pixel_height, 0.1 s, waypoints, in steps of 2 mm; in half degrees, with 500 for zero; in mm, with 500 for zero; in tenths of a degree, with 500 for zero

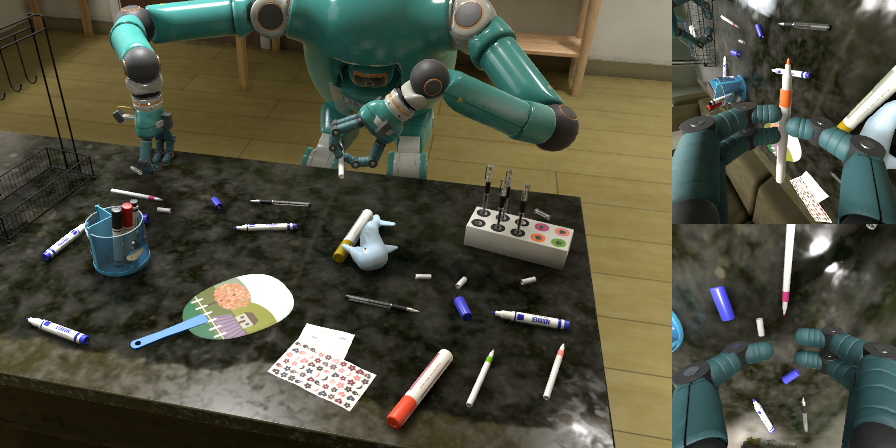R -387 738 1287, 0 100 0, 18 0 98, 18, tips 0 -18 129, 12 17 131, -12 17 131. L 8 649 1173, -71 71 0, 71 71 0, 3, tips 0 10 128, 12 -10 130, -12 -10 129. Base. Camera 1277, 0 57 82, 100 0 0

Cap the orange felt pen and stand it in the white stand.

R158167270500502500501t500500500i500500500m500501500 L338157314501499499497t500487491i500512493m500512493 B540522499
